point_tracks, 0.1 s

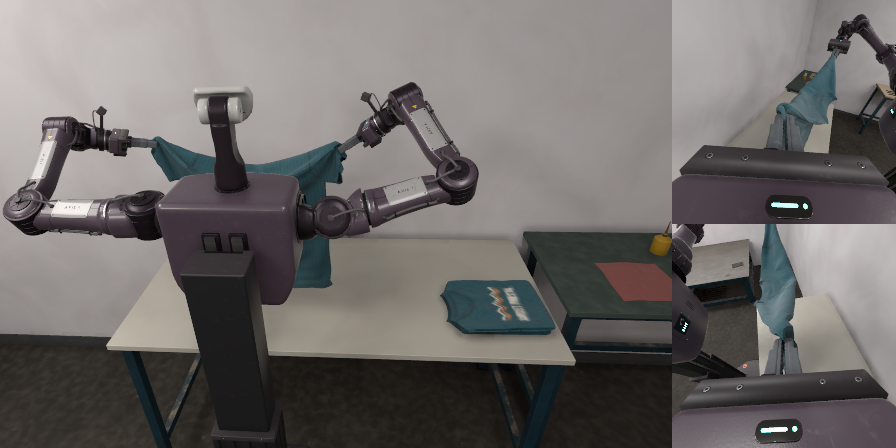R 20 -229 1328, -79 44 42, 18 -50 85, 3. L -581 -254 1394, 93 2 36, 31 46 -83, 3. Base. Camera 1123, -3 -87 -50
0: (374.6, 125.9, 1.277)
1: (341.1, 148.5, 1.318)
2: (342.4, 145.8, 1.338)
10: (109.9, 139.4, 1.351)
11: (152.0, 144.0, 1.384)
12: (152.2, 141.7, 1.404)
base: (0.000, 0.000, 0.000)

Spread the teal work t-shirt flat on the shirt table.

0: (366.9, 125.6, 1.278)
1: (333.8, 148.0, 1.320)
2: (335.0, 145.7, 1.338)
10: (104.7, 139.5, 1.349)
11: (147.3, 143.2, 1.396)
12: (146.8, 141.4, 1.413)
